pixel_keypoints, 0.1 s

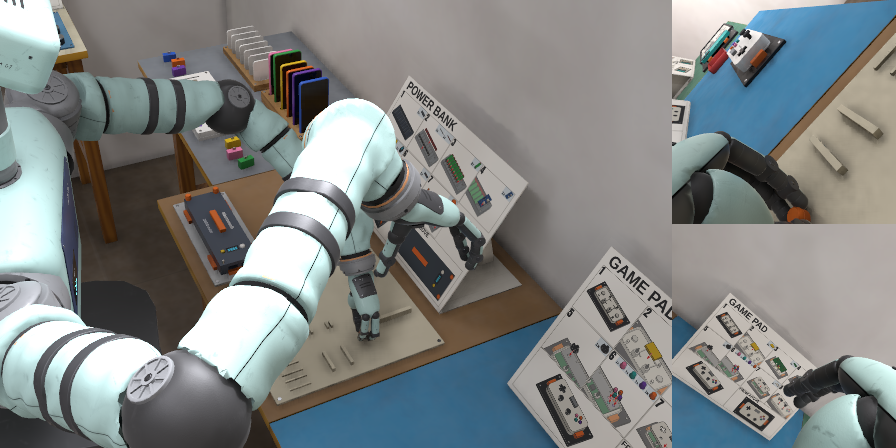R 98 42 861, -2 77 63, 97 -13 20, 81, tips 13 -10 103, 18 89 104, 3 89 105. L 48 194 1417, -2 77 63, -44 -58 69, 6, tips 13 -29 104, 20 -47 105, 5 -47 105. Base. Camera 1064, 2 -77 -63

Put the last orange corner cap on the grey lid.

R599424500544566500630546500 L525566489520635488525646491t501493498i499505498m500504498 B500500500
